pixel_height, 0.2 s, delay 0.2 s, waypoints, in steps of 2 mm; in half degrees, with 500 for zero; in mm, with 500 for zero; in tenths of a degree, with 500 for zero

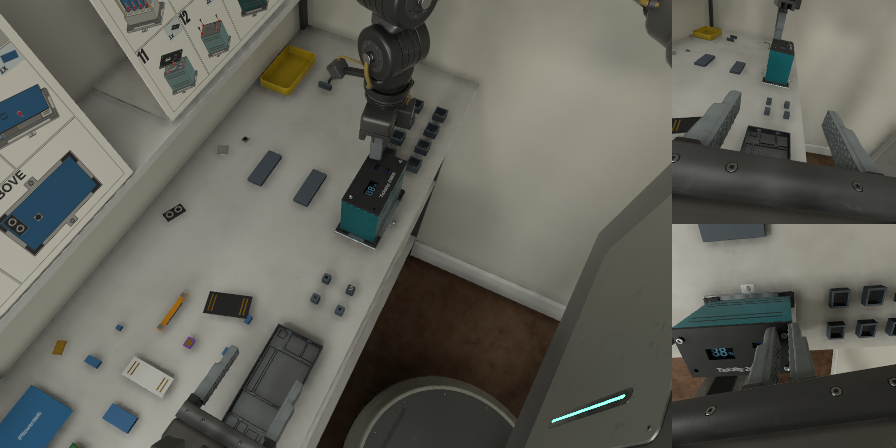R 85 620 520, 0 100 -1, 31 1 95, 11. L -79 602 137, 45 14 88, 89 0 -46, 84. Base. Camera 1585, 2 86 51, 100 -2 0

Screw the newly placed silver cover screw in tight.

R377147483500500500495 L261373492 B500500501
